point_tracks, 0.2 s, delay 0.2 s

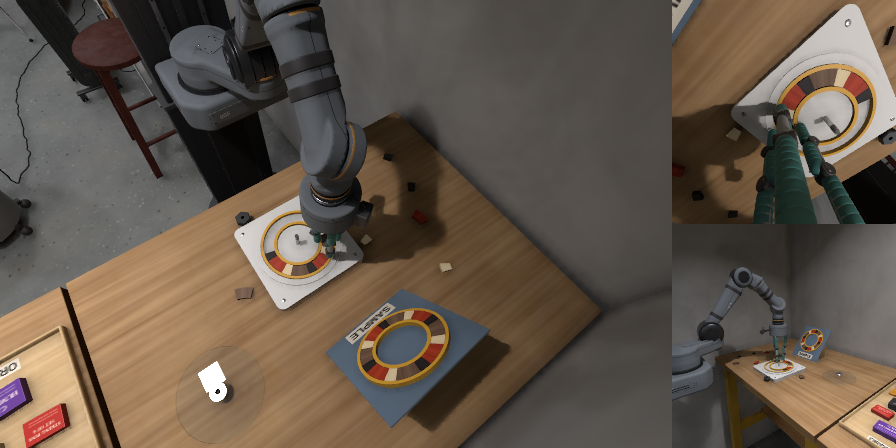R -16 37 704, -4 46 89, -80 52 -31, 33. Base. Camera 681, 2 -46 -89
0: (328.5, 213.0, 0.598)
1: (337.3, 234.0, 0.713)
2: (316.7, 247.7, 0.696)
base: (0.000, 0.000, 0.000)

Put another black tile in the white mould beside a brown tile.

0: (339.9, 193.9, 0.603)
1: (347.9, 218.0, 0.718)
2: (325.7, 230.8, 0.702)
